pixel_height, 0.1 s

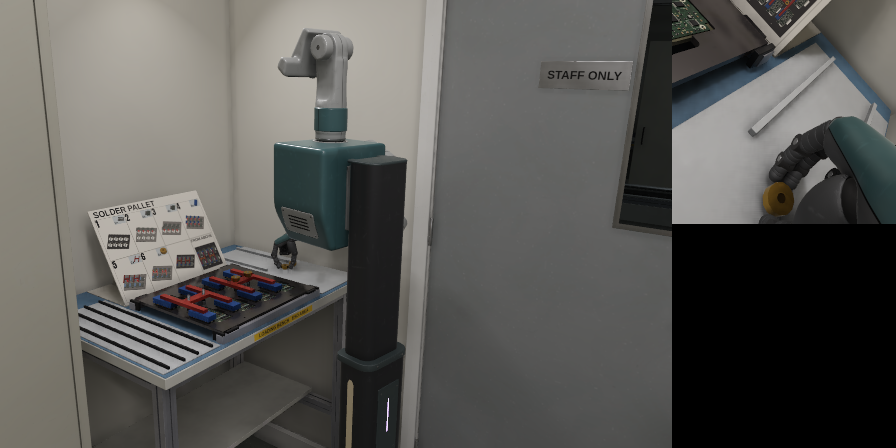R -166 652 1893, 0 100 0, -94 0 33, 28, tips 15 24 124, 24 66 126, 7 67 126, -10 40 66, -21 39 59. Base. Camera 669, 1 26 97, 100 -2 0

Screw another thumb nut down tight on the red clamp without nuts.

R284264016500500500480t500504500i500493500m500494500r500500500l500500500 B500500500
